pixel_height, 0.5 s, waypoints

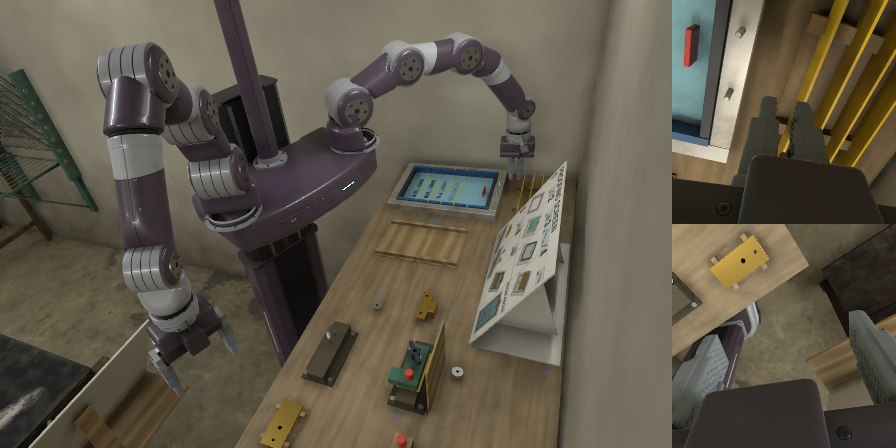R -317 608 479, 0 100 0, -74 0 -67, 94. L 439 808 1247, 1 100 0, 95 -1 -30, 13. Base. Camera 904, -9 59 80, 99 15 0

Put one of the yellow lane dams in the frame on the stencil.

R206363297500500500500 L515173093499500501500 B499564428
